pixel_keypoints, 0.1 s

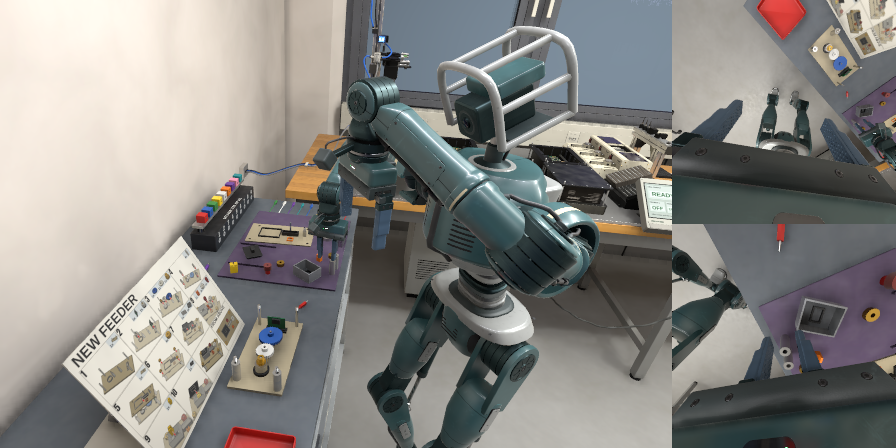R -28 95 1315, -5 88 48, -96 -18 23, 32. L 43 1 724, -5 87 48, -41 -46 79, 110. Base. Camera 824, 5 -87 -48

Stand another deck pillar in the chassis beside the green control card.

R496492521502545520486540520 L530399500 B500500500
